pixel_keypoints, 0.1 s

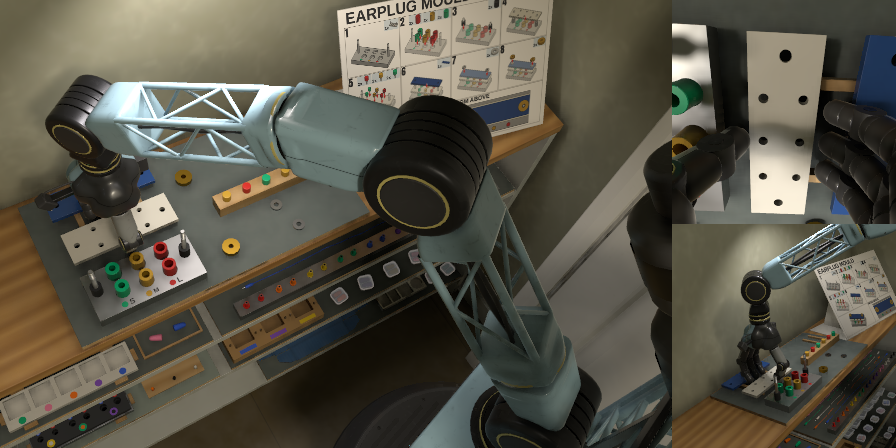R -356 -3 1187, -12 49 86, -52 -77 37, 60, tips 0 -42 175, 30 42 178, 0 41 178, -30 41 178. Camera 1108, 12 -49 -86

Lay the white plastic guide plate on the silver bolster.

R271439503293528502273469503t500497500i500500500m500501500r500501500
